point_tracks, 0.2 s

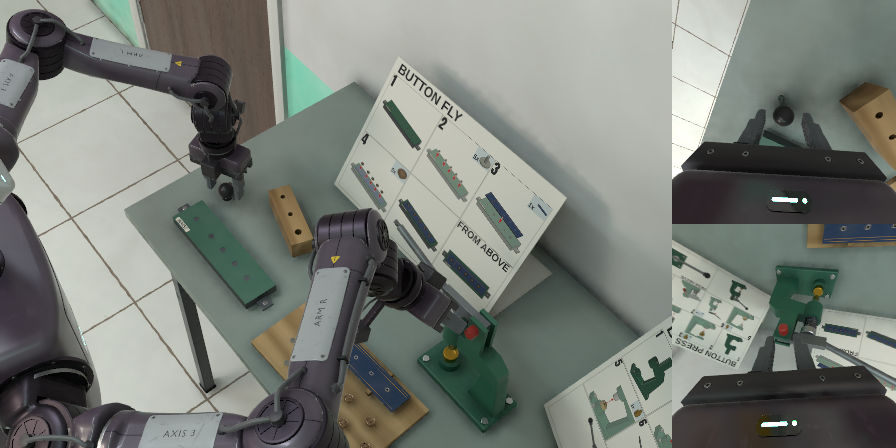R 167 141 1304, 58 42 70, -58 -39 71, 26. L -218 -72 1738, 0 59 80, 89 36 -26, 52. Base. Camera 1388, 0 -59 -80
0: (405.9, 288.5, 1.220)
1: (458.9, 325.7, 1.288)
2: (437.8, 311.0, 1.321)
10: (218.1, 145.9, 1.642)
11: (240.2, 192.9, 1.729)
12: (208.6, 180.0, 1.748)
base: (0.000, 0.000, 0.000)

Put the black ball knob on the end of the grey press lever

0: (405.7, 288.5, 1.220)
1: (458.8, 325.6, 1.288)
2: (437.8, 310.8, 1.321)
10: (218.6, 150.3, 1.651)
11: (240.8, 196.8, 1.738)
12: (209.4, 184.0, 1.757)
